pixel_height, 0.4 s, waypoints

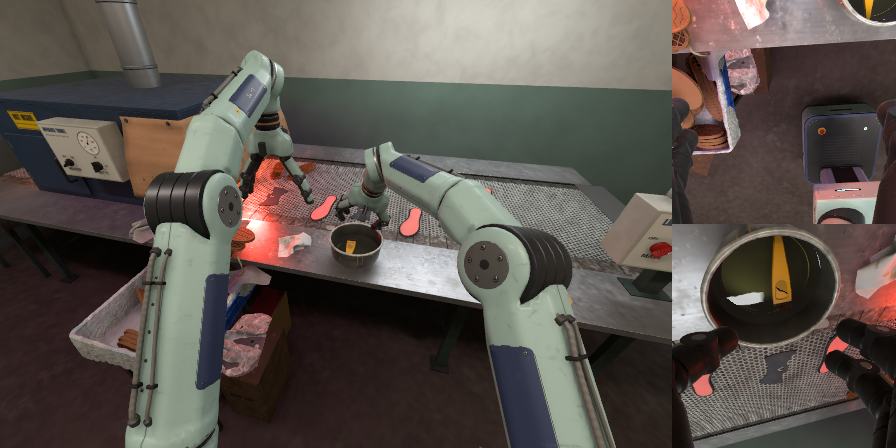R 77 489 727, -11 87 48, -92 -27 27, 79, tips 0 -51 177, 15 54 178, -15 48 177. L -161 358 660, 0 100 0, 97 0 -25, 152, tips 0 92 177, 15 -91 178, -15 -91 178. Camera 682, 0 57 82, 100 0 0

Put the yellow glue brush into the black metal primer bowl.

R359218197500500500502t500498500i500498500m500502500 L276193325
